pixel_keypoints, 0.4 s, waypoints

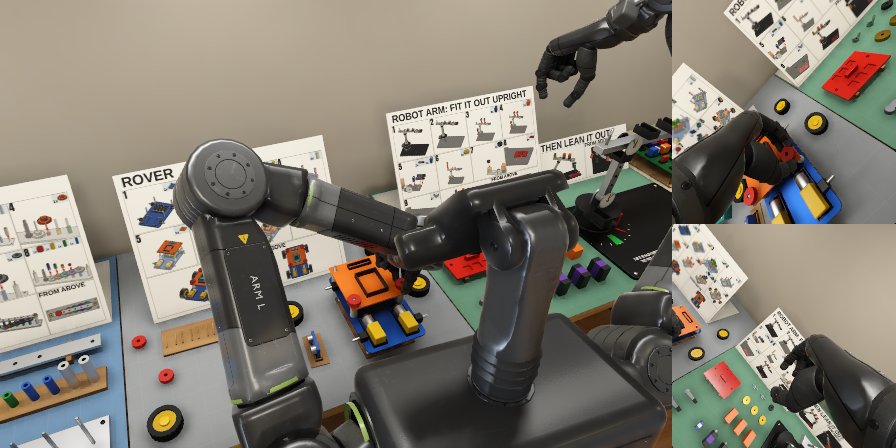R 385 -224 814, -1 77 64, -67 -48 56, 17, tips 15 24 124, 15 69 126, 7 44 74, -10 40 66, -21 40 59. L 127 109 889, -1 77 64, 13 64 -76, 18, tips 16 -29 125, 24 -61 125, 6 -62 125, -10 -43 56, -22 -41 51. Base. Camera 758, 0 -77 -64

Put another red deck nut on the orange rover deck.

R741201500729313498707301502t500500501i500499500m500500500r500500500l500500501 L572514499563591506568578492t502489497i499509497m500503498r500500500l500500500 B500500500
